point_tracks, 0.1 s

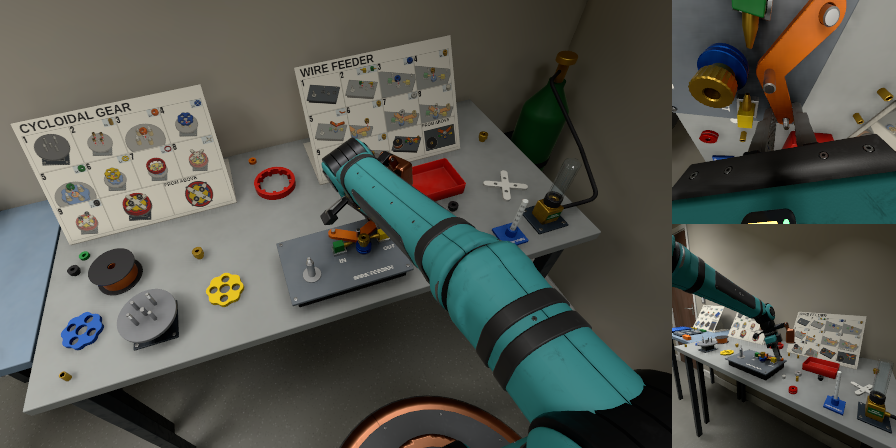R 90 -7 888, 29 42 86, -70 -52 49, 23. Camera 734, -6 -64 -76
0: (362.1, 194.4, 0.785)
1: (381.2, 224.6, 0.877)
2: (367.1, 215.0, 0.899)

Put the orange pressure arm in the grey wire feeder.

0: (362.0, 195.2, 0.786)
1: (383.6, 227.0, 0.875)
2: (364.7, 214.0, 0.904)
